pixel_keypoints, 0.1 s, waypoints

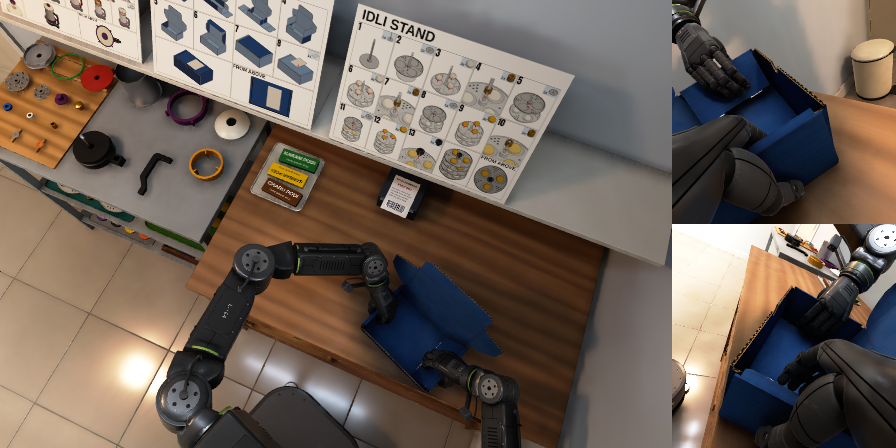R 249 383 1223, -21 47 86, -64 -73 25, 45, tips 13 13 105, 17 69 106, 4 72 105, -10 72 102, -23 68 92. L 105 249 1301, -21 49 85, -67 -71 24, 5, tips 15 -32 104, 18 -49 105, 3 -49 105, -10 -49 101, -24 -48 92. Base. Camera 2122, 0 -36 -93

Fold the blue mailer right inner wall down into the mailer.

R616704513606736510589714508t500505499i500495499m500495499r500498500l500496500 L550612508534632506539640507t499488495i500505498m501503498r500501499l501501499 B500500500
